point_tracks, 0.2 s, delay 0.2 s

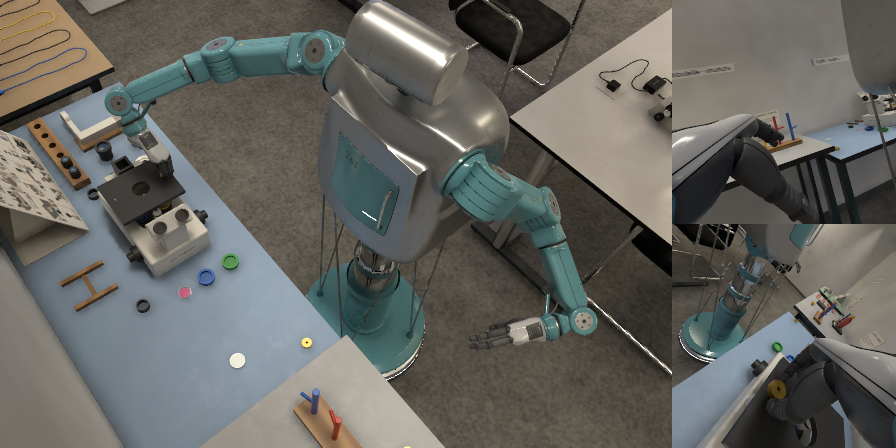R -471 -146 1603, -5 54 84, 69 63 -36, 16, tips 14 26 124, 15 69 126, 6 45 69. L 360 268 1428, -76 22 61, 60 -13 79, 96, tips 15 12 123, 21 -106 124, 4 -106 125. Base. Camera 1471, 6 -54 -84
0: (153.5, 140.7, 1.503)
1: (158.7, 165.8, 1.610)
2: (166.4, 173.7, 1.597)
3: (0.014, 0.026, 0.124)
4: (0.015, 0.069, 0.126)
5: (0.006, 0.045, 0.069)
10: (530.7, 328.1, 1.354)
11: (492.3, 326.8, 1.474)
12: (473.3, 340.3, 1.382)
13: (0.015, 0.012, 0.123)
14: (0.021, -0.106, 0.124)
15: (0.004, -0.106, 0.125)
base: (0.000, 0.000, 0.000)

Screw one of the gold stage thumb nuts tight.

0: (153.5, 140.7, 1.503)
1: (159.8, 167.1, 1.608)
2: (165.2, 172.6, 1.599)
3: (-0.002, 0.034, 0.124)
4: (0.032, 0.061, 0.126)
10: (530.7, 328.1, 1.354)
11: (492.3, 326.8, 1.473)
12: (473.2, 340.3, 1.382)
